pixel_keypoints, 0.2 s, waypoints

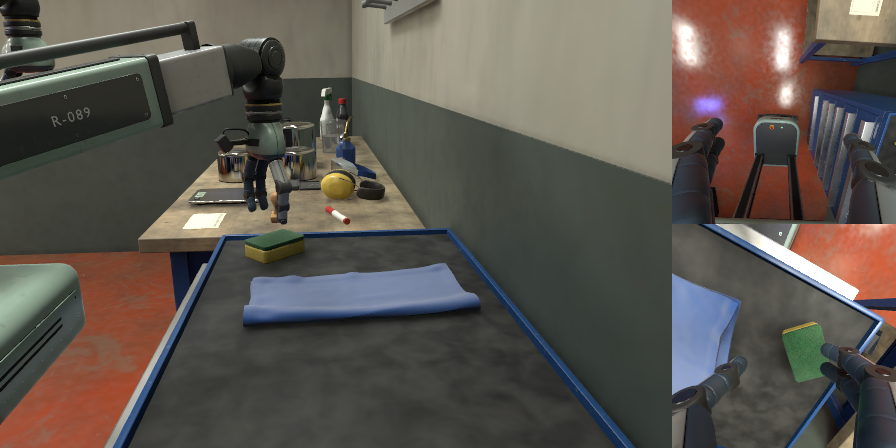R -114 -27 923, 2 96 29, -52 -24 82, 80, tips 0 -49 145, 12 48 147, -12 48 146. L -563 -197 1023, 2 96 29, 100 -3 4, 126, tips 0 75 145, 12 -74 147, -12 -74 147. Camera 335, -2 -96 -29

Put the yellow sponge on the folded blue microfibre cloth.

R432376542454486545419469536t500500500i500500500m500500500
